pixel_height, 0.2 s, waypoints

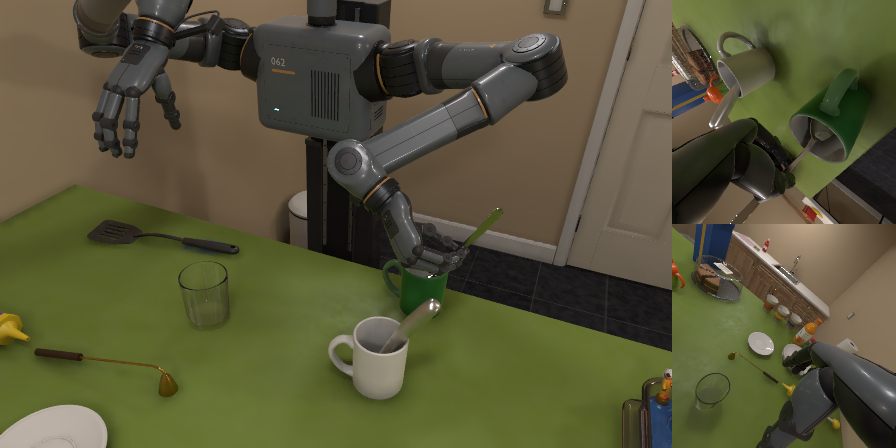R -285 319 773, 0 100 0, -42 0 -91, 96, tips 17 -13 122, 29 106 124, 6 107 125, -18 107 121. L 197 490 702, 95 31 5, 12 -49 87, 0, tips 17 -37 123, 24 -55 124, 6 -54 123, -13 -52 120. Camera 628, 1 53 85, 100 -2 0

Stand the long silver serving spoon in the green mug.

R149133309 L452253138500500500503t500501500i500499500m500498500r500498500
